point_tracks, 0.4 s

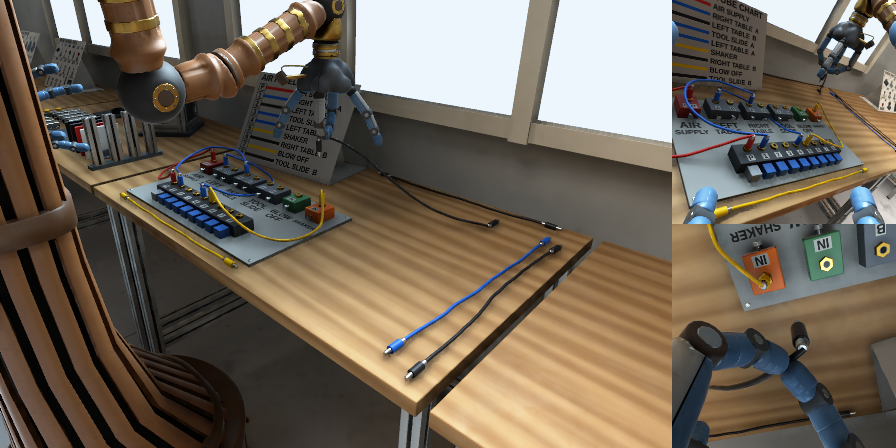R -23 -203 1112, -1 90 44, 24 -43 87, 0, tips 0 -9 166, 121 0 175, 0 10 166, -121 0 174. L -663 -279 1169, 98 -10 17, 5 -71 -70, 195, tips 0 110 179, 110 0 179, 0 -109 179, -109 0 179. Camera 505, 0 -90 -44
0: (325.3, 83.9, 1.059)
1: (324.3, 137.5, 1.104)
2: (326.5, 135.2, 1.121)
3: (0.000, -0.009, 0.166)
4: (0.121, 0.000, 0.175)
5: (0.000, 0.010, 0.166)
6: (-0.121, 0.000, 0.174)
10: (13.4, 113.0, 1.149)
11: (50.0, 69.0, 1.093)
12: (81.0, 145.9, 1.245)
13: (0.000, 0.110, 0.179)
14: (0.110, 0.000, 0.179)
15: (0.000, -0.109, 0.179)
16: (-0.109, 0.000, 0.179)

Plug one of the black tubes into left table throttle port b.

0: (312.7, 80.2, 1.112)
1: (312.4, 131.5, 1.156)
2: (315.3, 129.5, 1.173)
3: (0.000, -0.001, 0.160)
4: (0.121, 0.000, 0.174)
5: (0.000, 0.000, 0.159)
10: (13.3, 113.1, 1.149)
11: (49.9, 69.0, 1.093)
12: (81.0, 145.9, 1.245)
15: (0.000, -0.110, 0.179)
16: (-0.110, 0.000, 0.179)
